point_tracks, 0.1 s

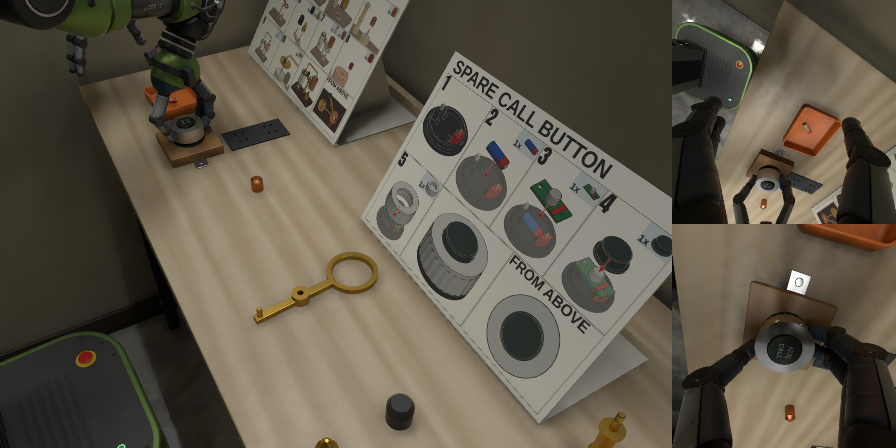R -275 -179 1122, 0 73 68, 64 -53 56, 50, tips 0 -34 145, 12 34 146, -12 33 147. L -440 -333 1183, -1 73 68, 60 -54 59, 126, tips 0 75 145, 12 -74 147, -12 -74 147. Base. Camera 683, 0 -73 -68
0: (173.5, 67.1, 1.040)
1: (170.4, 134.5, 1.102)
2: (200.2, 117.8, 1.141)
3: (0.000, -0.034, 0.145)
4: (0.012, 0.034, 0.146)
5: (-0.012, 0.033, 0.147)
10: (92.0, -10.1, 1.101)
11: (138.2, 37.7, 1.226)
12: (76.3, 65.9, 1.140)
13: (0.000, 0.075, 0.145)
14: (0.012, -0.074, 0.147)
15: (-0.012, -0.074, 0.147)
base: (0.000, 0.000, 0.000)

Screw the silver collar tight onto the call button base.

0: (173.6, 67.6, 1.042)
1: (171.1, 131.5, 1.112)
2: (198.7, 121.7, 1.135)
3: (0.000, -0.011, 0.139)
4: (0.012, 0.015, 0.142)
5: (-0.012, 0.014, 0.143)
10: (92.2, -10.1, 1.102)
11: (138.3, 37.7, 1.226)
12: (76.4, 65.9, 1.140)
13: (0.000, 0.074, 0.145)
